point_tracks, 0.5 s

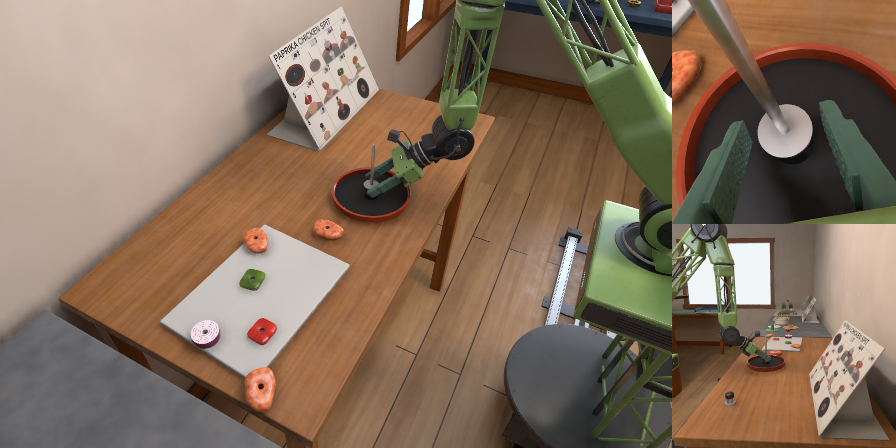R 88 -100 1224, -79 46 42, -2 -69 72, 56. Base. Camera 815, -1 -72 -69
0: (408.2, 160.9, 1.174)
1: (370.0, 194.1, 1.197)
2: (367.9, 175.5, 1.252)
base: (0.000, 0.000, 0.000)

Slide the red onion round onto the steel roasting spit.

0: (415.2, 134.3, 1.121)
1: (375.1, 169.5, 1.143)
2: (372.6, 151.2, 1.198)
